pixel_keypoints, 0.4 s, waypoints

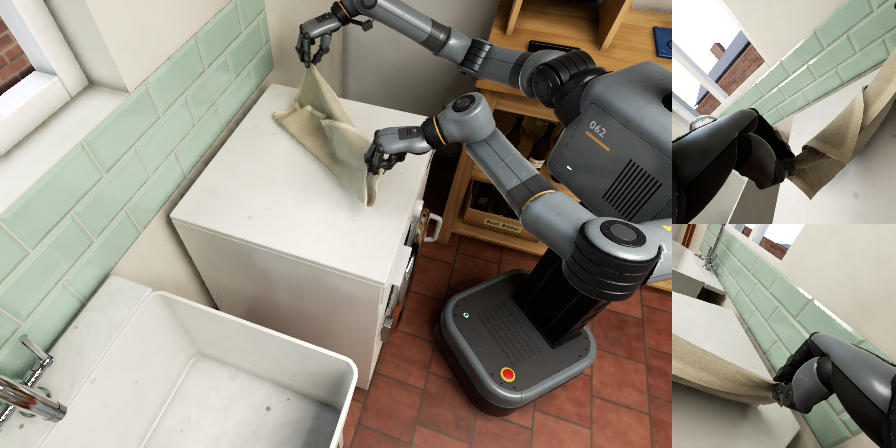R -76 -454 1174, -29 66 69, -91 4 -42, 0, tips 17 33 123, 24 50 125, 6 49 124, -14 43 56. L 90 -127 917, -33 56 76, 94 20 26, 0, tips 16 -33 124, 24 -49 124, 6 -49 124, -14 -42 56. Camera 825, -2 -60 -80

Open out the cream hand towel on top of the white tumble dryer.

R479160451465228449459224448t504530487i499482492m500487492r500499501 L567320435538386436530381433t505469487i499517492m500513492r500500500
